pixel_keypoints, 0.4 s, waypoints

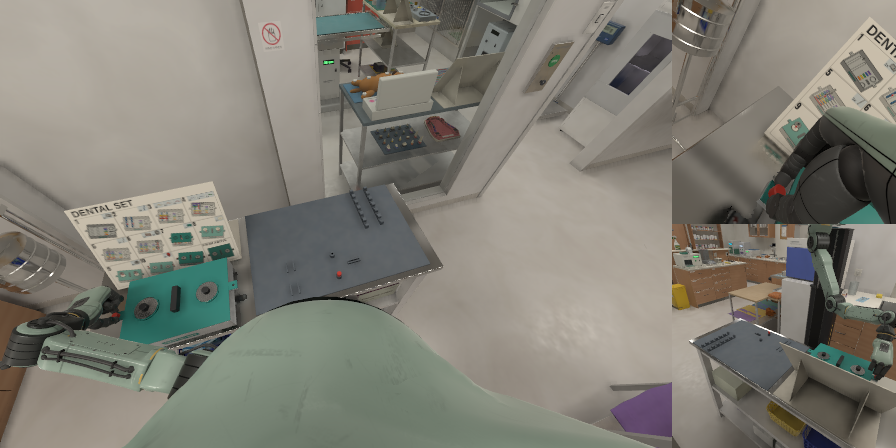R -662 270 734, -1 54 84, -42 -76 49, 2, tips 20 42 148, 22 71 150, 8 54 76, -13 51 67. Base. Camera 1699, 0 -57 -82

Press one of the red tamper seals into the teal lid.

R242617491277640491276626496t500499500i500501500m500499500r500500500 B500500500
